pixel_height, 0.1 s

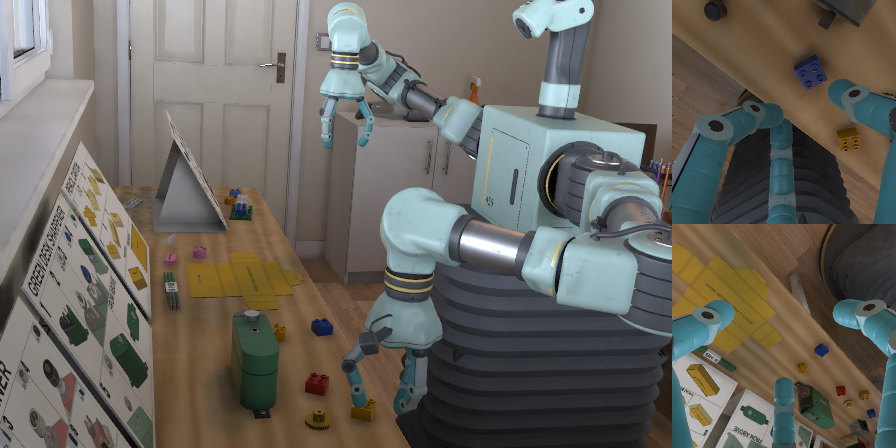R 27 272 1543, 1 100 -1, 54 -1 -84, 83, tips 0 -50 147, 43 24 147, -43 25 147. L 113 477 818, 0 100 0, -100 0 5, 26, tips 0 45 147, 7 -6 146, -7 -6 147. Base. Camera 598, 2 29 96, 100 -7 0

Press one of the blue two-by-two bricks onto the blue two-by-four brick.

R338138327500500500501t500500500i500500500m500499500 L393404112500500500498t500500500i498500499m502500499
